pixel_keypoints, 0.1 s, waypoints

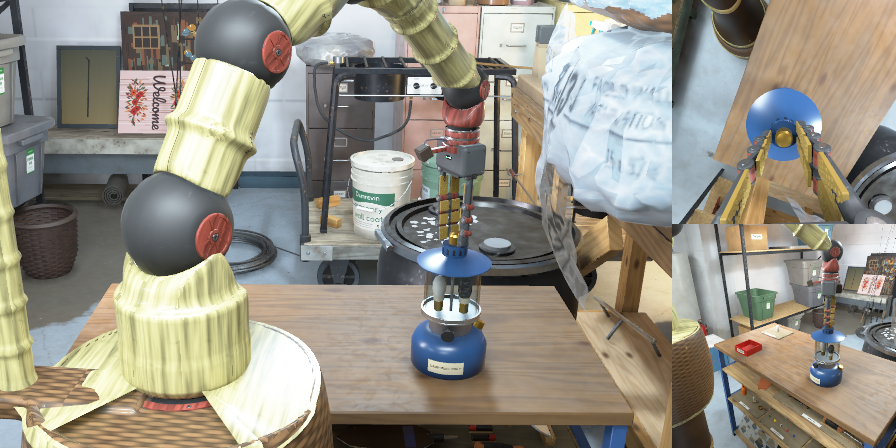R 228 15 1476, -1 94 35, -45 -32 84, 38. Camera 810, 1 -94 -35

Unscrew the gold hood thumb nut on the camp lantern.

R622421500614519499622504500
